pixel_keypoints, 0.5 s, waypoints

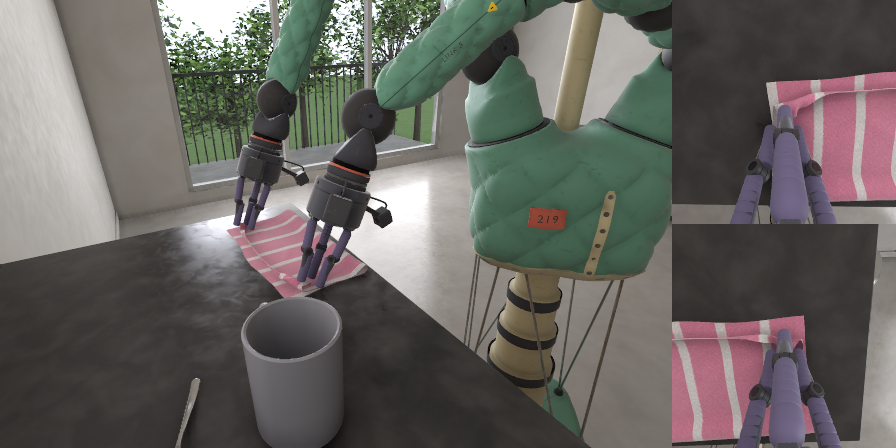R -183 -7 783, -30 93 22, -83 -37 43, 20. L -35 77 586, -33 92 21, -82 -39 43, 20. Camera 333, -3 -91 -41

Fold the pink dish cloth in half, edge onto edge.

R408410478401502478388490479 L475469461440574463459591462
